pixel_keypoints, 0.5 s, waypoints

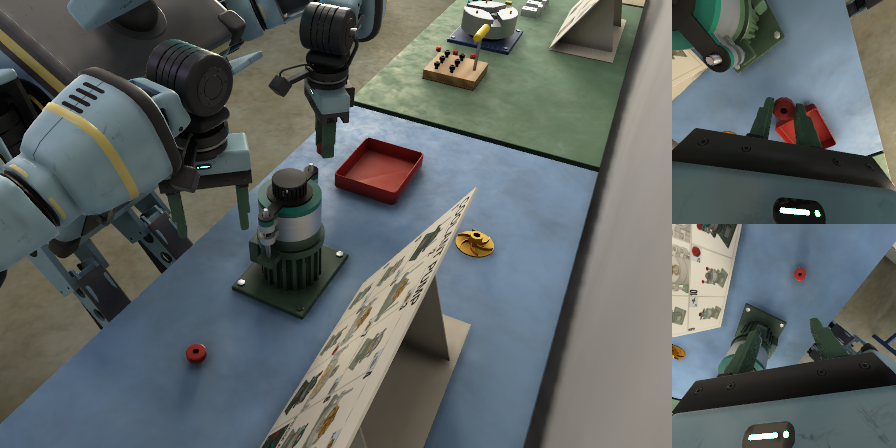R -164 -2 749, -2 76 65, -97 13 -18, 70. L -20 -139 988, -4 76 65, -29 -63 72, 29. Base. Camera 707, 3 -76 -65

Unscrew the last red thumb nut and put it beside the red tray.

R428306582464414573402424575 L493357605491433586491441608 B500500500
